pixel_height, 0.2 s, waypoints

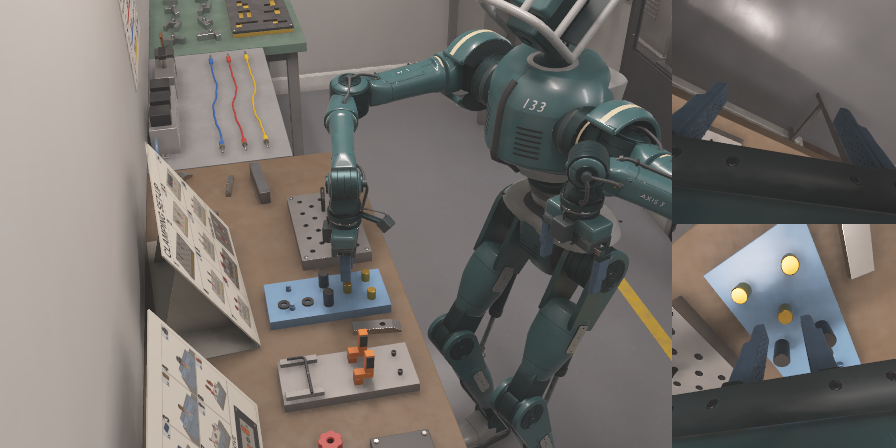R -12 1028 1280, 0 100 0, -10 0 -100, 34. L 378 882 1089, 0 100 0, 48 0 -87, 110. Base. Camera 1108, -2 58 81, 100 3 0

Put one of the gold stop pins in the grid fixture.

R346274067499500500500 L569266226 B500500500
